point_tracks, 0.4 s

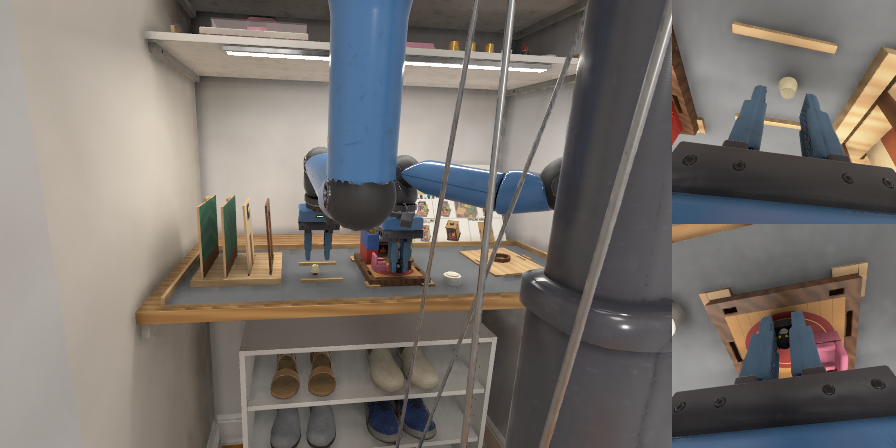R 148 100 846, -2 98 22, -99 1 -14, 17. L -46 72 868, -6 92 39, -99 0 -15, 36. Base. Camera 328, 2 -98 -22
0: (400.0, 215.8, 0.820)
1: (404.4, 264.7, 0.849)
2: (389.6, 265.1, 0.844)
10: (318.3, 206.7, 0.821)
11: (305.0, 252.7, 0.864)
12: (327.6, 252.4, 0.872)
base: (0.000, 0.000, 0.000)

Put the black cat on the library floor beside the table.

0: (399.9, 217.1, 0.820)
1: (403.6, 266.0, 0.849)
2: (390.3, 266.4, 0.845)
